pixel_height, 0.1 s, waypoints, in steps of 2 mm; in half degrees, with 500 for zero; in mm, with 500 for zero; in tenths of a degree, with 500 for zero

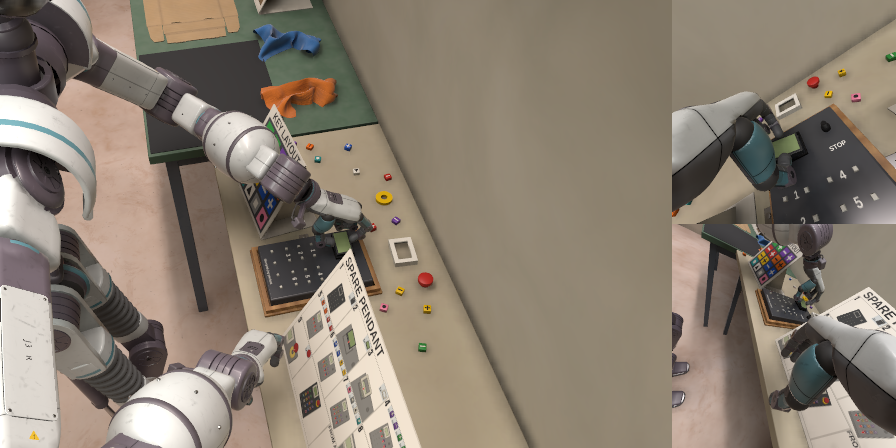R -136 1217 699, 2 100 6, 37 -6 93, 70, tips 21 13 153, 30 103 155, 6 104 155. L 33 1260 1085, 3 100 1, -96 3 -27, 19, tips 24 -30 134, 26 -84 136, 8 -55 79. Base. Camera 2094, 1 74 67, 100 -1 0

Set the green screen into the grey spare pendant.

R256376439500500501500t500500500i500500500m500500500 L342242415500500500485t500490496i502511496m500500501
